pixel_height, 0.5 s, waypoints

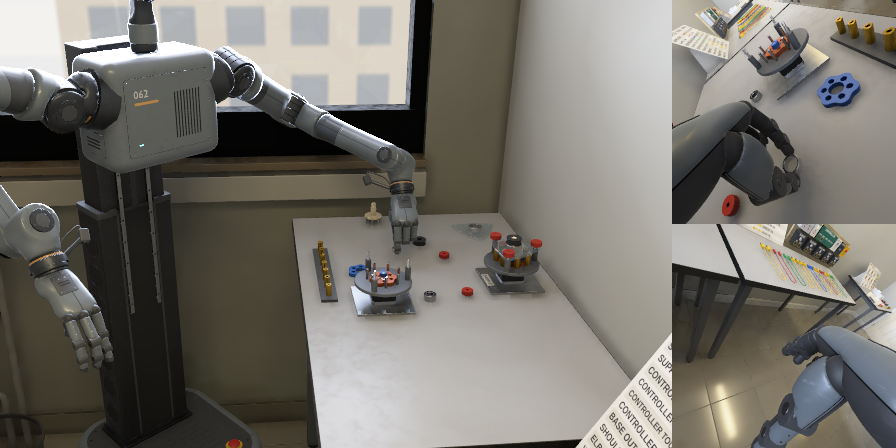R -430 725 1123, 0 100 0, 71 0 -71, 96, tips 17 -13 122, 29 106 123, 6 107 125, -18 107 121. L 177 845 1798, 1 100 0, -14 0 99, 10, tips 17 -28 123, 25 -64 125, 6 -44 71, -13 -40 64. Base. Camera 883, 1 40 92, 100 -1 0

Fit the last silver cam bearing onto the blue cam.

R084343158t500500500i500500500 L394238087500535500497t501498499i500502500m500500501r500500500
